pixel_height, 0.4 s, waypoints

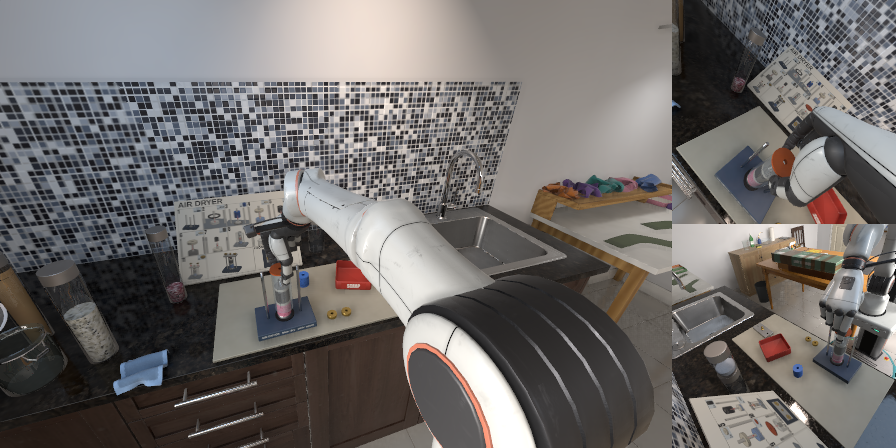R -146 445 588, 0 100 0, -56 0 83, 26, tips 21 34 176, 21 99 178, 9 64 89, -14 61 79, -31 60 72. Camera 618, 0 46 89, 100 0 0

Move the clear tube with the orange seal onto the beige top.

R273219323500500500485t500514497i501486497m500499500r500500500l501500500
